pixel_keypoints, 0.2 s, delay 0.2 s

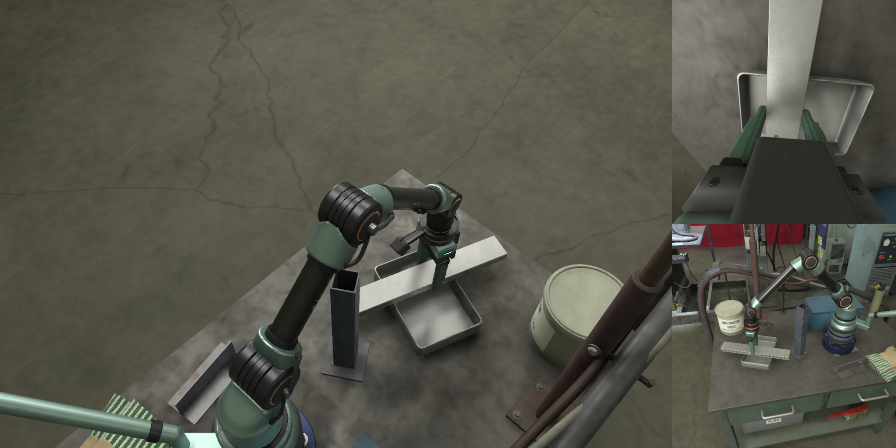R 184 97 1209, 2 60 80, 40 73 -55, 50. Camera 1093, -2 -60 -80

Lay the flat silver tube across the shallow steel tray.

R598521503584556500599590505
